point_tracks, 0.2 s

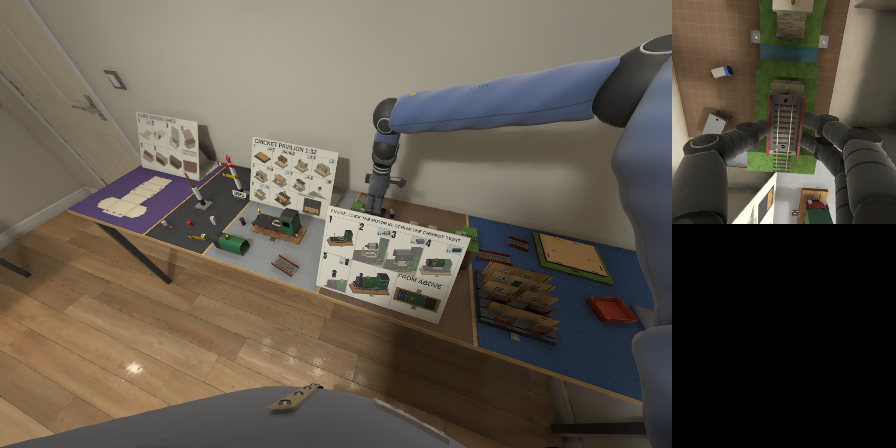R 151 -56 869, 0 67 75, -33 71 -63, 38, tips 0 -30 176, 15 30 178, -15 30 178. Base. Camera 749, 0 -68 -74
0: (378.1, 183.9, 0.780)
1: (375.4, 203.6, 0.887)
2: (372.2, 213.6, 0.851)
3: (0.000, -0.030, 0.176)
4: (0.015, 0.030, 0.178)
5: (-0.015, 0.030, 0.178)
base: (0.000, 0.000, 0.000)

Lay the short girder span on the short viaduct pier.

0: (377.9, 184.0, 0.781)
1: (374.8, 205.2, 0.884)
2: (372.3, 212.5, 0.856)
3: (0.000, -0.013, 0.170)
4: (0.015, 0.016, 0.174)
5: (-0.015, 0.016, 0.174)
